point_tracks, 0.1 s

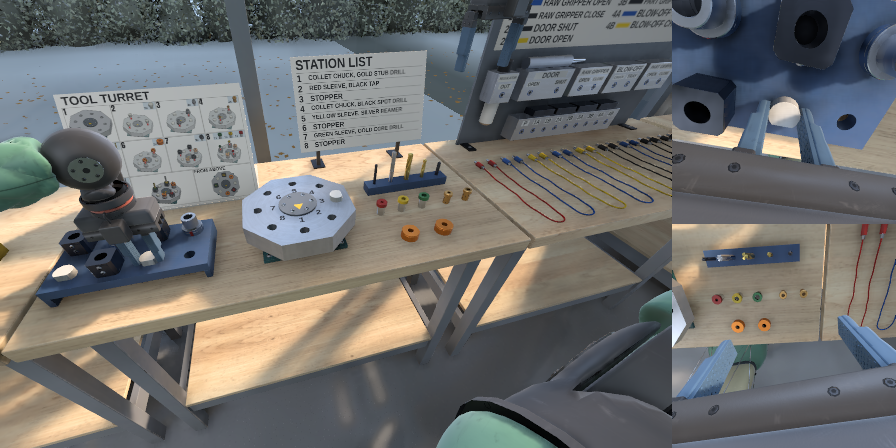R 304 -335 570, 0 76 65, 91 -27 31, 110. L -369 63 539, 0 76 65, 97 -16 19, 31. Base. Camera 458, 0 -76 -65
0: (505.7, -15.6, 0.491)
1: (458.0, 63.8, 0.549)
2: (504.7, 58.6, 0.590)
10: (114.7, 206.3, 0.461)
11: (160.8, 252.8, 0.544)
12: (132.4, 257.5, 0.535)
base: (0.000, 0.000, 0.000)

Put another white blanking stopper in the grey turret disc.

0: (505.8, -15.7, 0.491)
1: (458.1, 63.8, 0.549)
2: (504.7, 58.6, 0.590)
10: (112.6, 203.1, 0.457)
11: (151.1, 251.7, 0.537)
12: (139.5, 253.7, 0.533)
